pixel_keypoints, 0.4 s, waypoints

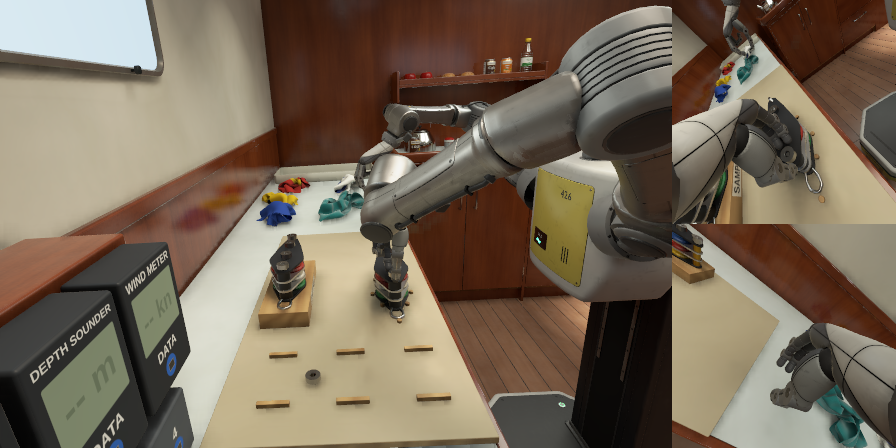R 122 -124 1268, 6 95 32, -100 6 3, 35, tips 14 25 134, 26 76 135, 7 76 135, -11 44 71. L 121 94 791, 7 95 30, 1 30 -95, 31, tips 15 -27 134, 26 -74 135, 7 -75 135, -11 -43 71. Base. Camera 1269, -6 -95 -32

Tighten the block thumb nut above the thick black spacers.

R534388501543442501529444500t500500500i500500500m500500500r500500500 L556482499565570511550560493t500501500i500500500m500499500r500500500 B500500500
